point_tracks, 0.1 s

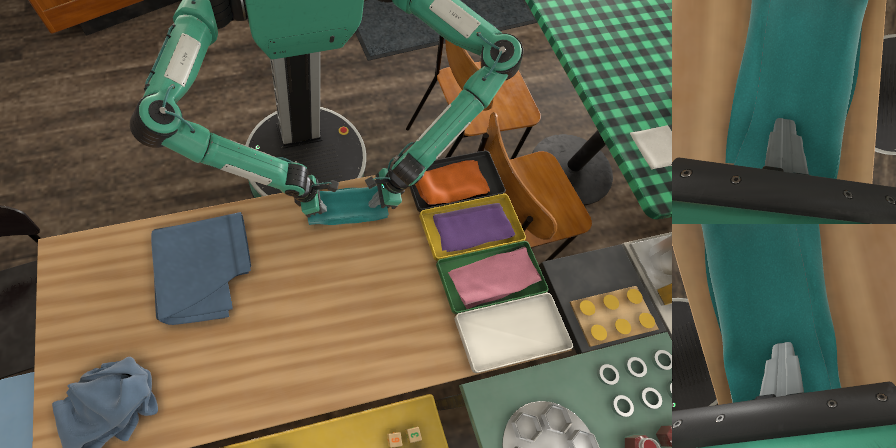R -42 -49 1419, 34 34 87, 12 91 -41, 0. L 117 -64 1432, -40 42 81, -12 -91 41, 0. Base. Camera 1293, 3 -41 -91
0: (306.0, 191.7, 1.314)
1: (321.0, 204.5, 1.423)
2: (321.7, 210.2, 1.415)
10: (391.5, 183.7, 1.334)
11: (371.7, 199.6, 1.436)
12: (372.7, 205.3, 1.428)
base: (0.000, 0.000, 0.000)

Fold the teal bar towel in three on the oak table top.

0: (305.8, 192.0, 1.318)
1: (320.7, 204.2, 1.428)
2: (321.5, 210.7, 1.418)
10: (391.3, 183.5, 1.338)
11: (371.6, 199.4, 1.439)
12: (372.6, 205.0, 1.431)
